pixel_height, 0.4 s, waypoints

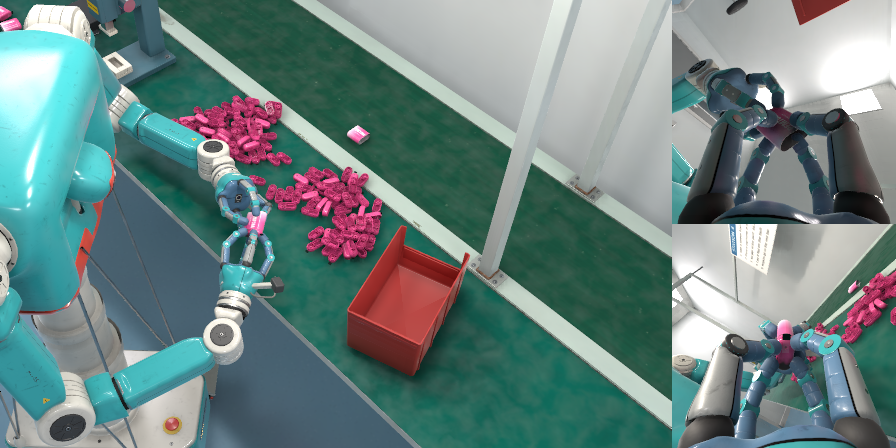R -119 1215 964, 18 -20 96, -25 94 24, 16, tips 0 -13 119, 18 0 122, 0 17 123, -16 0 122. L -119 1212 1003, 45 -16 -88, 87 29 40, 22, tips 0 17 121, 18 0 121, 0 -18 122, -18 0 122. Camera 1376, 3 77 63, 100 -3 0

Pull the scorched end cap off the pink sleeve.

R252236159497501494485t500521485i465500472m500465470r535500470 L255215165500498500485t500477484i466500473m500534473r535500471
